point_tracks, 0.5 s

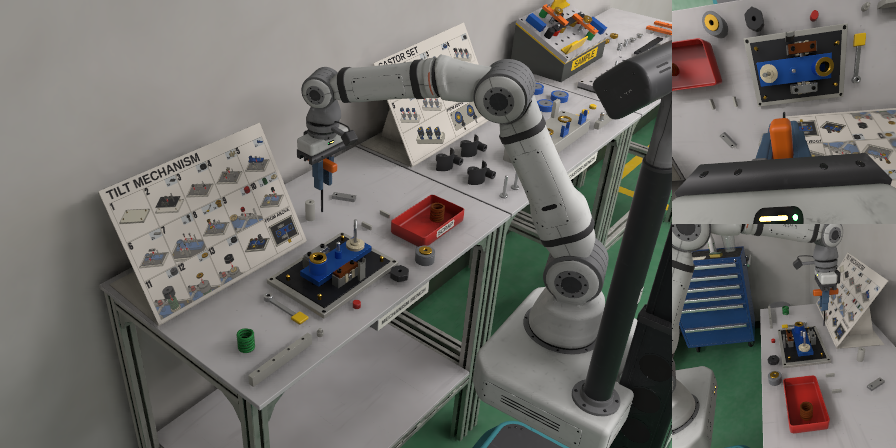R -28 -94 1692, 0 82 57, -70 40 -59, 17. Camera 1081, 0 -82 -57
0: (321.9, 132.0, 1.624)
1: (328.1, 177.3, 1.703)
2: (316.1, 183.5, 1.681)

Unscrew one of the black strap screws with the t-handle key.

0: (332.1, 151.6, 1.540)
1: (336.9, 202.3, 1.606)
2: (327.7, 201.0, 1.610)
